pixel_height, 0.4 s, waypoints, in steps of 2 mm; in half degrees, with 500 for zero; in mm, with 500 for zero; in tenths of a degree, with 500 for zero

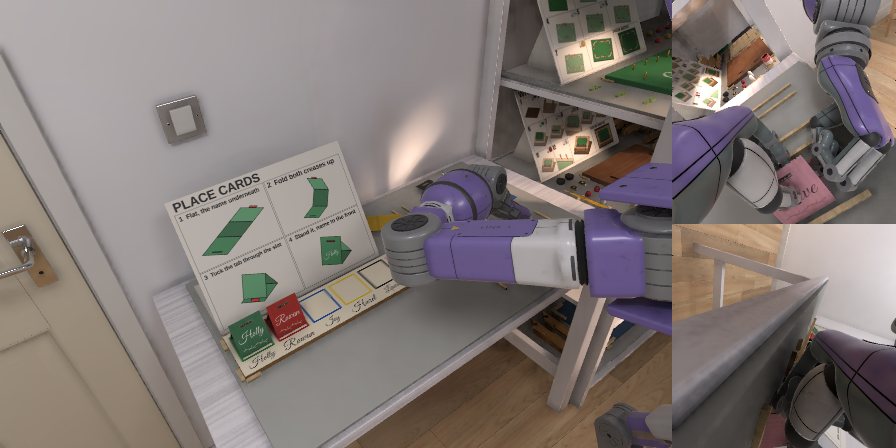R 351 711 787, -62 36 69, -72 8 -69, 0, tips 22 44 81, 19 41 121, 6 44 74, -10 40 66. L 340 676 810, -4 100 -3, -84 -5 -54, 19, tips 15 -25 125, 21 -58 125, 4 -59 125, -13 -56 122. Base. Camera 1531, -5 58 81, 100 9 0

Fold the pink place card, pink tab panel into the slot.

R514262409499500500500t500500500i499500500m500500501r500500500 L508244427500500500502t500501500i500499500m500499500r500499500 B500500500
